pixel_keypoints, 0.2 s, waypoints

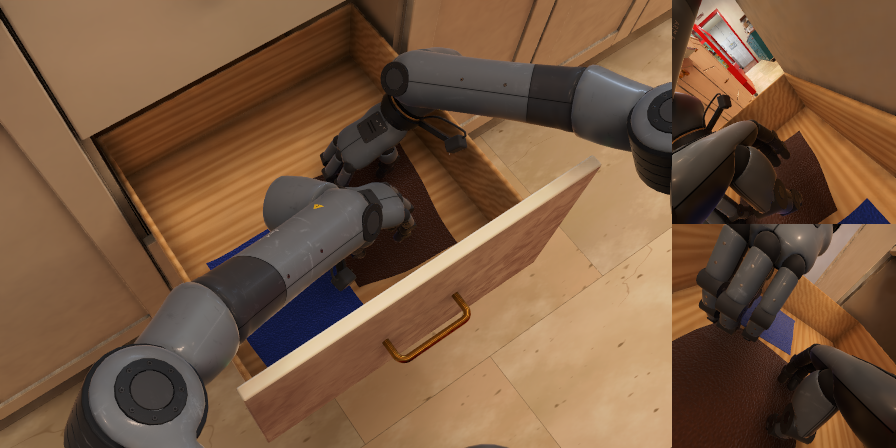R 42 -71 1135, -1 41 91, -93 34 -16, 44, tips 17 17 124, 26 77 125, 6 77 124, -15 77 121. L 60 23 1036, 1 40 92, -85 48 -20, 43, tips 17 -17 124, 26 -77 125, 6 -77 125, -15 -77 121. Camera 1464, 1 -41 -91

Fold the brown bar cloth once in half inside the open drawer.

R527364503541415503507433503t500500500i500500499m500499500r500499500 L566459528542526526578496525t500500500i500500500m500500500r500500500
